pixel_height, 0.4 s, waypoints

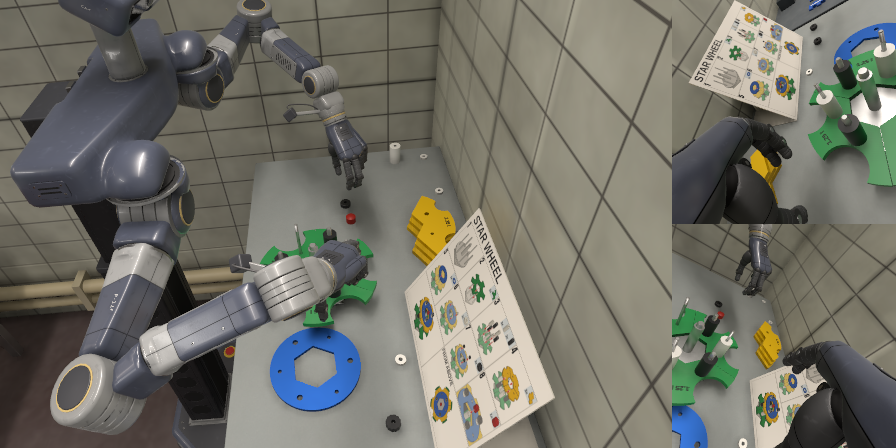R -47 658 536, 9 98 20, 41 -21 89, 96, tips 15 -12 123, 24 106 124, 6 106 126, -10 40 66, -21 39 60. L -34 764 963, 0 100 -1, -51 1 86, 50, tips 14 -14 124, 24 -79 125, 6 -79 125, -10 -40 66, -21 -39 59. Base. Camera 974, -5 69 72, 100 7 0

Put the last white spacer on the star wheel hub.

R337284315t500500500i500500500m500500500r500500500l500500500 L367155176501477500499t500500500i500500500m500500500l500500500 B500500500
